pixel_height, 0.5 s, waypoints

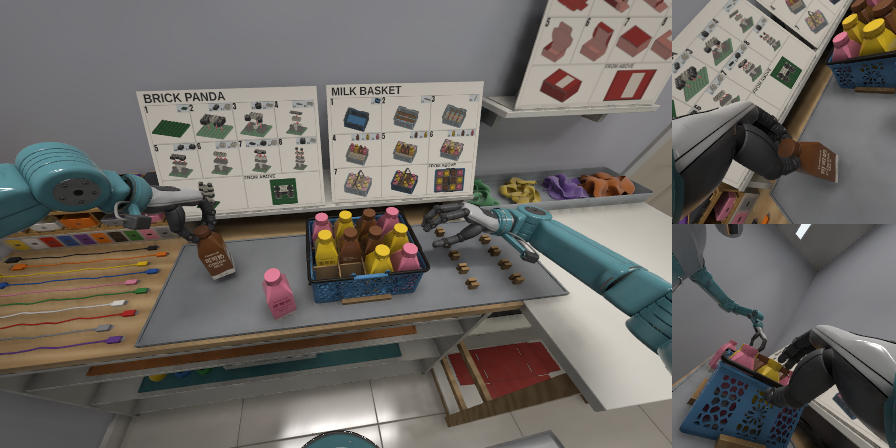R 228 380 359, -83 55 -10, -56 -82 14, 44, tips 15 17 124, 21 76 126, 4 76 125. L -294 350 340, 0 100 0, -34 0 -94, 21, tips 16 -28 124, 21 -66 125, 4 -62 125. Camera 515, 0 69 72, 100 0 0

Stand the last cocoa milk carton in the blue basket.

R433234135t500500500i500500500m500500500 L175180294500501500485t503473490i500518494m501509496
